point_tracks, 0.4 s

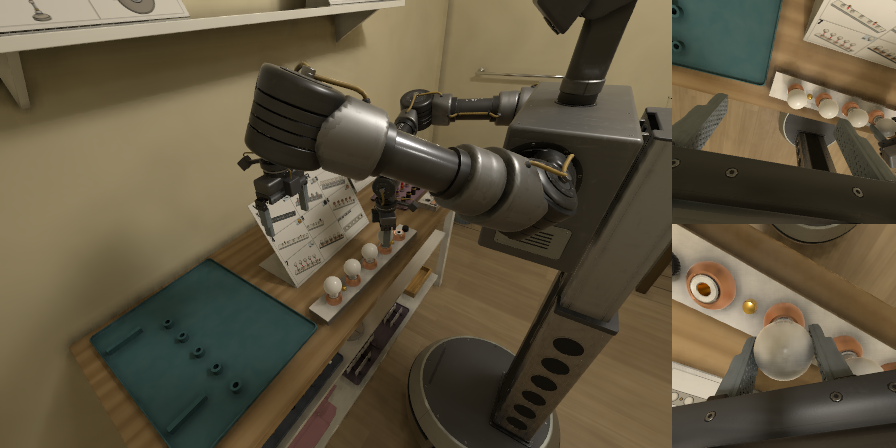R 165 47 1013, 7 81 59, 3 59 -81, 51. L -114 -15 714, 7 81 59, 58 -51 63, 110. Base. Camera 722, -7 -81 -59
0: (385.0, 207.2, 0.943)
1: (382.4, 230.5, 1.042)
2: (385.7, 243.7, 0.985)
10: (277.7, 171.0, 0.643)
11: (304.6, 203.9, 0.755)
12: (267.3, 231.3, 0.673)
base: (0.000, 0.000, 0.000)

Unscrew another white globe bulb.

0: (385.0, 207.0, 0.942)
1: (377.6, 232.0, 1.036)
2: (390.9, 241.8, 0.989)
10: (277.8, 170.9, 0.643)
11: (304.6, 203.9, 0.755)
12: (267.3, 231.3, 0.673)
